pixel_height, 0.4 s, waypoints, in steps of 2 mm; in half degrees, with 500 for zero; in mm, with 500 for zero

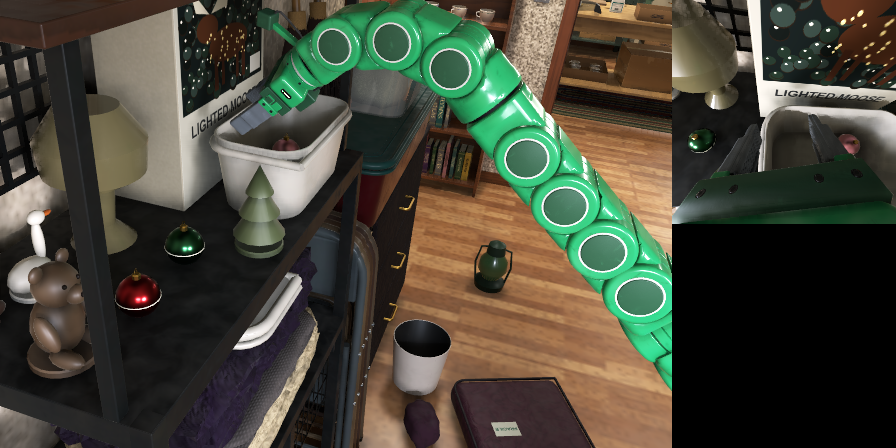R -113 346 937, -67 66 33, 20 -27 94, 66. Camera 1734, 4 50 86, 100 -7 0

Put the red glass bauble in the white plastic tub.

R221143683492481499500
